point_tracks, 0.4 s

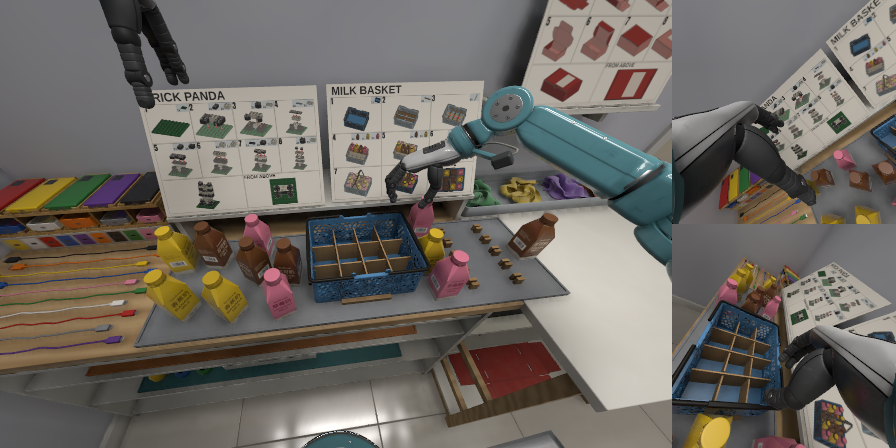R 162 -55 505, -10 77 63, -95 -27 17, 47, tips 15 16 124, 21 78 125, 4 77 125. L -225 -183 293, 0 72 69, 18 68 -71, 96, tips 15 12 123, 21 -106 124, 4 -106 125. Camera 513, 0 -72 -69
0: (426.0, 146.3, 0.429)
1: (422.0, 202.5, 0.499)
2: (392.2, 195.1, 0.511)
3: (0.015, 0.016, 0.124)
4: (0.021, 0.078, 0.125)
5: (0.004, 0.077, 0.125)
10: (93.9, -65.0, 0.209)
11: (143.4, 95.5, 0.251)
12: (176.9, 73.8, 0.334)
13: (0.015, 0.012, 0.123)
14: (0.021, -0.106, 0.124)
15: (0.004, -0.106, 0.125)

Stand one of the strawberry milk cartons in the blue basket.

0: (433.9, 141.8, 0.441)
1: (428.8, 198.2, 0.508)
2: (401.3, 187.5, 0.533)
10: (94.2, -64.8, 0.210)
11: (143.5, 95.5, 0.252)
12: (177.0, 73.8, 0.334)
